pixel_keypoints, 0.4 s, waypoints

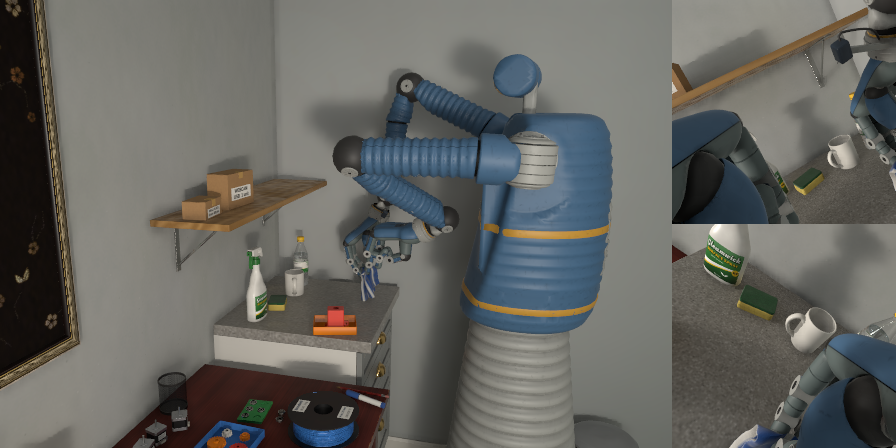R 114 184 2173, 20 97 16, -94 14 30, 0, tips 27 67 195, 37 91 199, 7 85 197, -22 85 194. L 149 139 1885, -31 83 47, 84 47 -27, 0, tips 36 -69 129, 32 -76 198, 11 -70 120, -18 -65 107. Camera 1637, 0 -98 -21

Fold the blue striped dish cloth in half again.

R517528500525570500520571500t502517494i499486495m500498499r500501500 L554516500t500499499i499499500m500500500r500501501
